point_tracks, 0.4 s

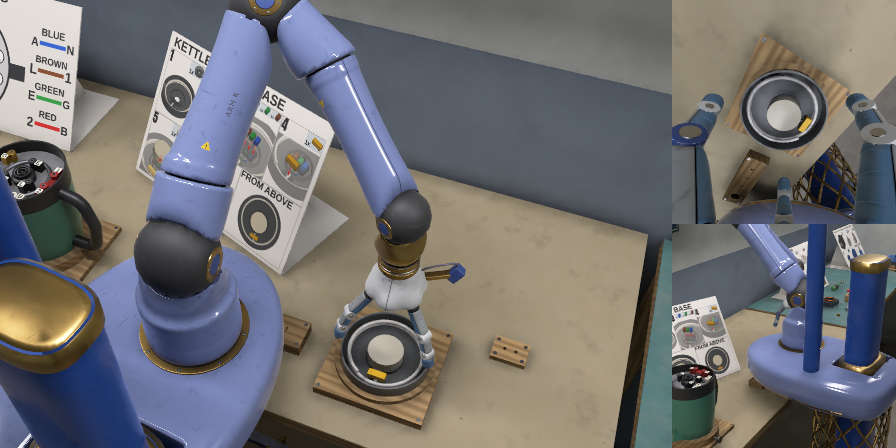R 88 158 1206, -1 67 74, -37 69 -62, 142, tips 0 -81 147, 71 41 146, -71 41 146. Base. Camera 1117, 1 -67 -74
0: (396.0, 276.6, 1.117)
1: (407.2, 285.7, 1.257)
2: (373.5, 365.3, 1.155)
3: (0.000, -0.081, 0.147)
4: (0.071, 0.041, 0.146)
5: (-0.071, 0.041, 0.146)
base: (0.000, 0.000, 0.000)

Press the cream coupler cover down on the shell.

0: (403.5, 265.3, 1.105)
1: (413.9, 275.8, 1.244)
2: (380.4, 355.4, 1.143)
3: (0.000, -0.082, 0.147)
